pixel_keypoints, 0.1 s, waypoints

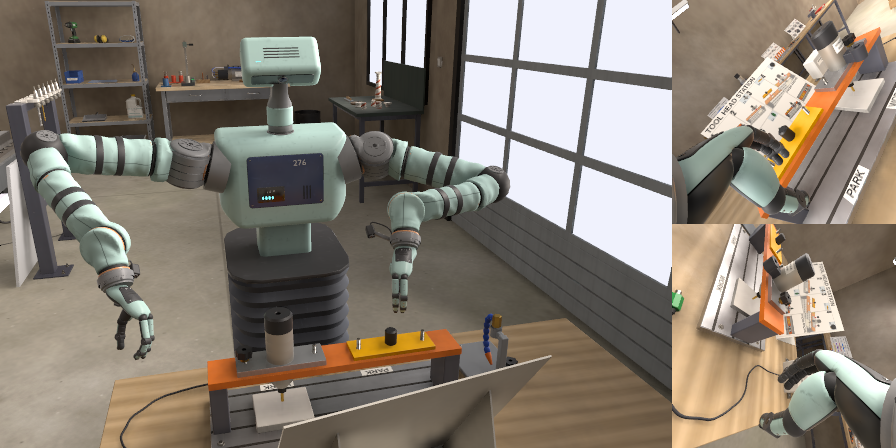R -380 230 1032, -17 98 5, 85 17 -50, 42, tips 12 12 104, 18 67 106, 4 67 105. L 130 164 1175, -3 96 27, 6 -26 96, 46, tips 13 -10 104, 17 -69 105, 3 -69 105. Base. Camera 1561, -1 -94 -34

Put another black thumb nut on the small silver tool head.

R306589500286678499306689501t500500500i500499500m500500500 L589533500583605499589621505t500500500i501501500 B501500500
